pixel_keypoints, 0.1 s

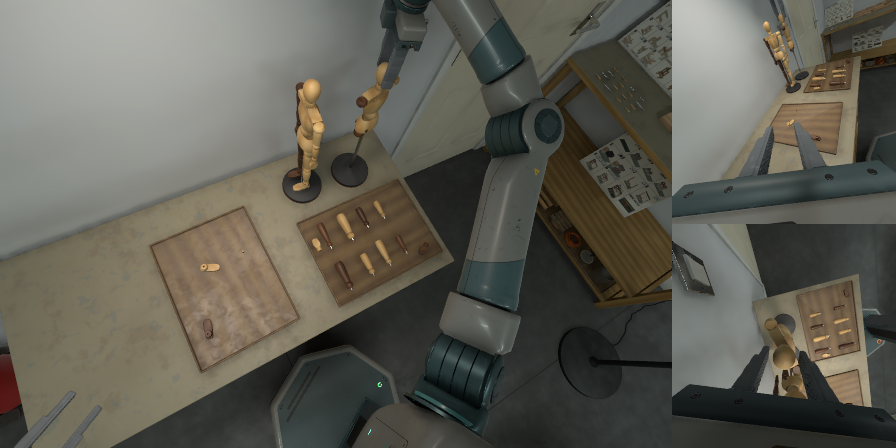R 112 -346 764, -14 35 93, 9 94 -34, 54. L -438 314 574, 28 -60 75, 77 61 19, 38. Base. Camera 1028, 14 -35 -93

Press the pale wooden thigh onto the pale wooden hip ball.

R571179438549236448555276448 L175878500 B500500500
